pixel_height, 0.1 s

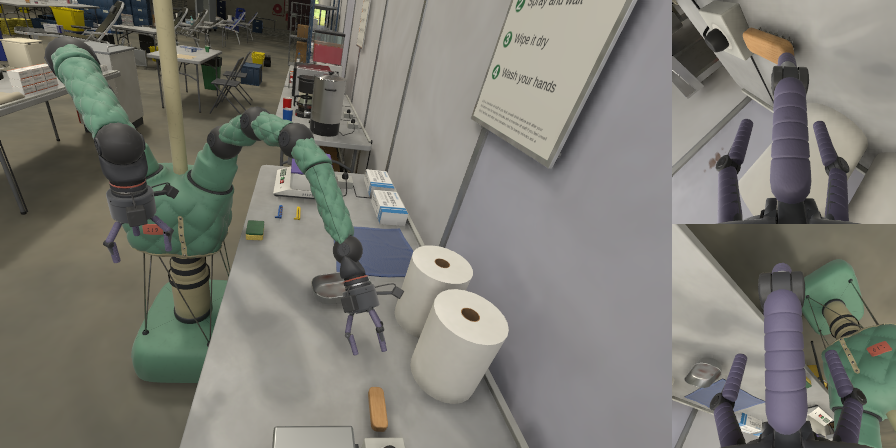R -372 498 614, 0 100 0, -100 0 -8, 102. L 184 658 534, 35 67 -66, -28 74 60, 79. Camera 759, 7 52 85, 99 -14 0

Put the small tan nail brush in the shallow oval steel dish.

R141248261500500500500 L378368089497508485500
